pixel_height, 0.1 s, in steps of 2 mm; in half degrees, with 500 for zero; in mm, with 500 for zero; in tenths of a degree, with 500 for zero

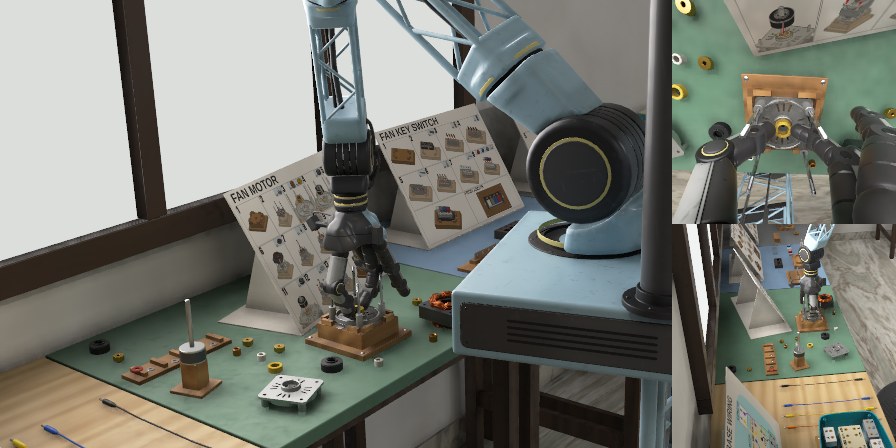R 2 649 1684, 0 100 0, 66 0 75, 19, tips 0 -23 175, 30 95 176, 0 19 177, -30 102 174. Base. Camera 1524, -2 29 96, 100 6 0

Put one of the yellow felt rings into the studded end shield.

R356301437500500500485t500505498i500500500m500492497r500507496 B500500500
